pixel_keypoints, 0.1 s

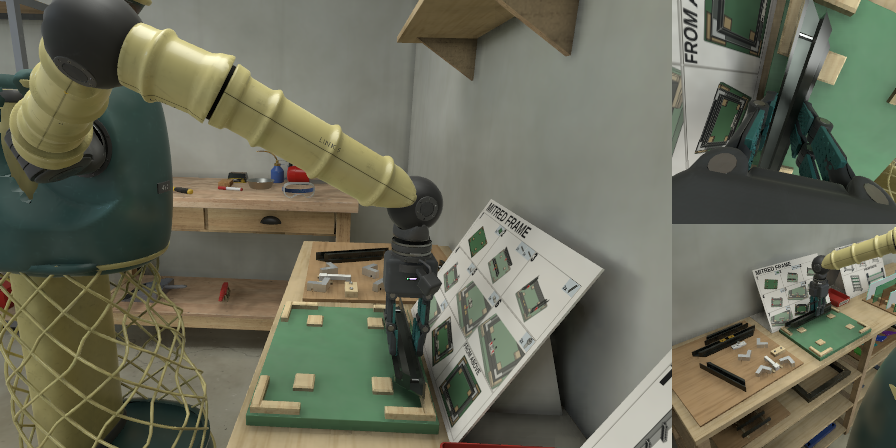R 116 193 732, -3 97 23, -100 -3 2, 29. Camera 1294, 3 -97 -25

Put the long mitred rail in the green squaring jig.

R571573502579673502555672502
